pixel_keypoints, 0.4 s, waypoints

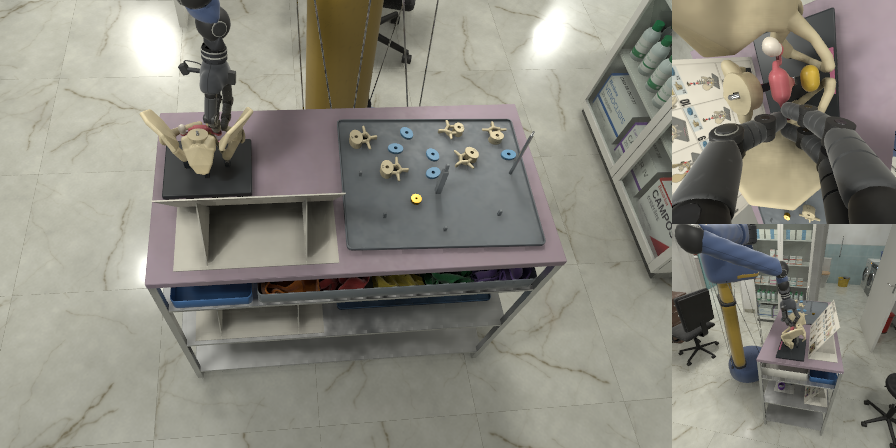R -302 -254 1409, -11 73 67, 15 -66 74, 0, tips 0 -8 175, 15 5 177, -15 6 177. Base. Camera 2159, 6 -50 -86

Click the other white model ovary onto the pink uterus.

R378283495t500502499i500499500m500499499 B500500500
